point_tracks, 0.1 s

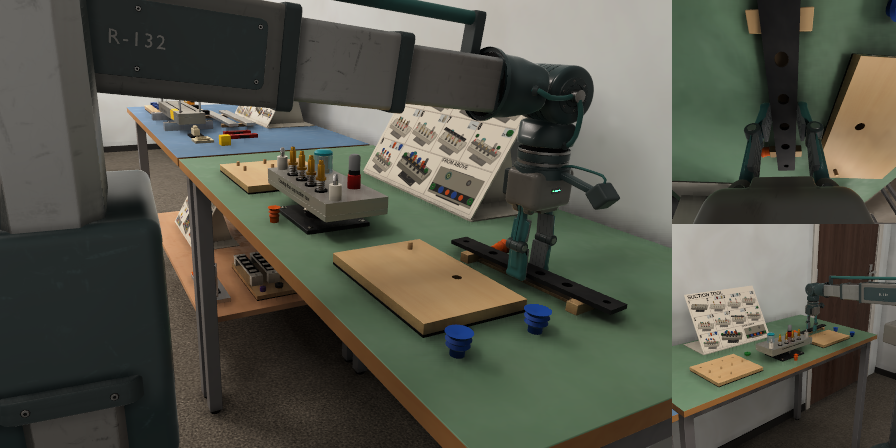R 262 55 746, -2 95 32, -85 15 -50, 31. Base. Camera 1109, 2 -95 -32
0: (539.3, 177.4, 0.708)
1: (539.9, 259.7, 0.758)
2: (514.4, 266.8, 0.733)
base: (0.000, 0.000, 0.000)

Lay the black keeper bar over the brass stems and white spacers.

0: (539.7, 174.2, 0.707)
1: (538.1, 257.4, 0.756)
2: (517.2, 263.1, 0.735)
